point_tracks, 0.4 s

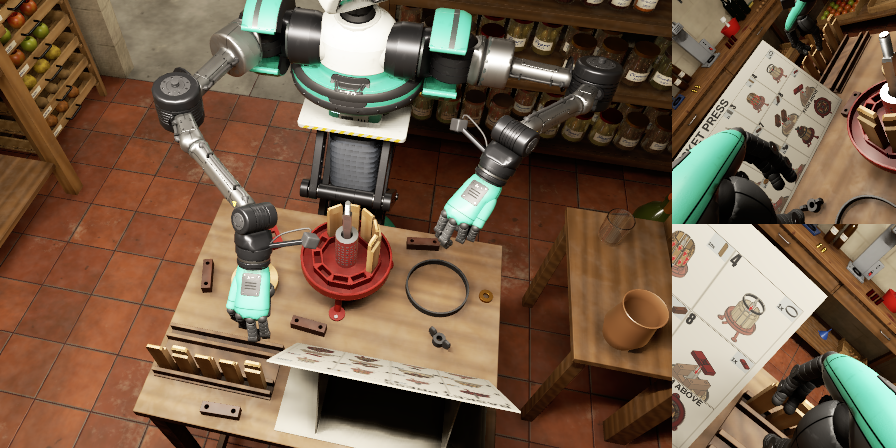R -139 189 1057, 1 59 81, -11 81 -58, 26, tips 15 26 125, 24 67 125, 6 67 125, -10 40 66, -21 39 59. L 227 16 1067, 0 60 80, 69 -58 43, 25, tips 15 -27 125, 24 -67 126, 6 -67 126, -10 -40 66, -22 -39 60. Base. Camera 1146, 0 -59 -81
0: (255.6, 291.0, 0.959)
1: (265.4, 310.4, 1.070)
2: (260.9, 332.2, 1.043)
3: (0.015, 0.026, 0.125)
4: (0.024, 0.067, 0.125)
5: (0.006, 0.067, 0.125)
6: (-0.010, 0.040, 0.066)
7: (-0.021, 0.039, 0.059)
10: (463.3, 191.7, 0.971)
11: (458.4, 224.4, 1.077)
12: (444.4, 238.1, 1.057)
13: (0.015, -0.027, 0.125)
14: (0.024, -0.067, 0.126)
15: (0.006, -0.067, 0.126)
16: (-0.010, -0.040, 0.066)
17: (-0.022, -0.039, 0.060)
base: (0.000, 0.000, 0.000)

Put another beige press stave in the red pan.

0: (240.5, 328.1, 0.942)
1: (252.8, 344.5, 1.052)
2: (245.3, 367.2, 1.025)
6: (-0.010, 0.041, 0.065)
7: (-0.021, 0.039, 0.060)
10: (463.4, 191.7, 0.971)
11: (458.4, 224.4, 1.077)
12: (444.4, 238.1, 1.057)
14: (0.024, -0.066, 0.126)
17: (-0.021, -0.039, 0.060)
